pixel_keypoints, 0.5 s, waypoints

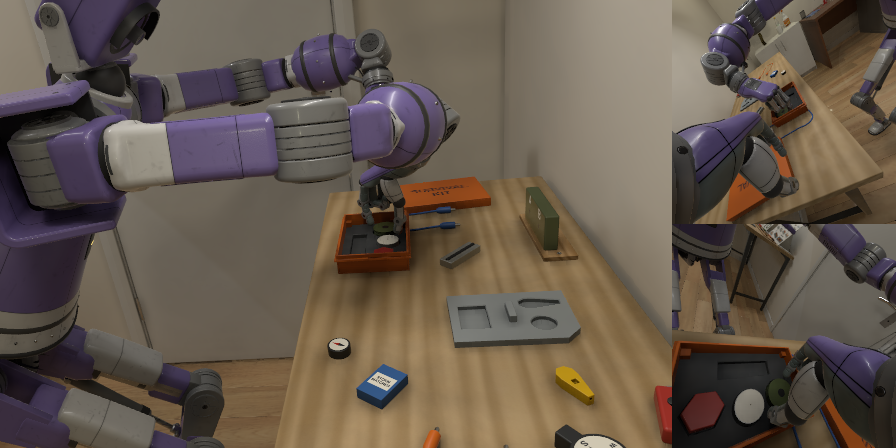R 85 -3 1013, 12 90 41, -70 -22 68, 31, tips 15 15 124, 15 79 126, 6 44 74, -10 40 66. L 91 -149 1185, 11 91 41, -5 -40 91, 22, tips 16 -21 125, 15 -72 126, 7 -43 74, -10 -40 66. Base. Camera 451, -11 -91 -41

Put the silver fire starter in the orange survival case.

R539375487557477486533468490t500500500i500500500m500500500r500500499 L537308500541388502543398498t500500500i500501500m500500500r500500500
